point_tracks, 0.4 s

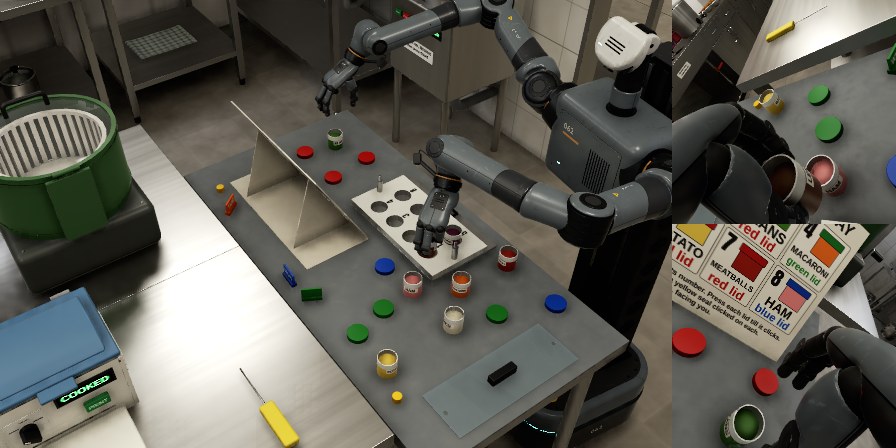R 10 -342 2126, 3 73 68, -90 31 -29, 70, tips 17 3 124, 28 90 124, 6 90 125, -13 40 67. L 215 41 1717, 2 73 68, 41 -63 66, 38, tips 17 -20 123, 26 -74 125, 6 -74 124, -14 -42 56. Base. Camera 1349, -3 -73 -68
0: (337.3, 69.1, 2.044)
1: (352.3, 101.1, 2.139)
2: (324.3, 109.3, 2.113)
3: (0.017, 0.003, 0.124)
4: (0.028, 0.090, 0.124)
5: (0.006, 0.090, 0.125)
6: (-0.013, 0.040, 0.067)
10: (430.2, 201.9, 1.635)
11: (430.7, 232.6, 1.736)
12: (422.6, 248.3, 1.698)
13: (0.017, -0.020, 0.123)
14: (0.026, -0.074, 0.125)
15: (0.006, -0.074, 0.124)
16: (-0.014, -0.042, 0.056)
base: (0.000, 0.000, 0.000)

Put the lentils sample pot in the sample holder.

0: (337.4, 69.2, 2.045)
1: (352.4, 101.2, 2.140)
2: (324.5, 109.4, 2.114)
10: (433.4, 187.0, 1.697)
11: (433.1, 219.2, 1.793)
12: (426.8, 230.1, 1.765)
13: (0.019, -0.034, 0.121)
14: (0.025, -0.066, 0.124)
15: (0.006, -0.066, 0.122)
16: (-0.013, -0.042, 0.057)
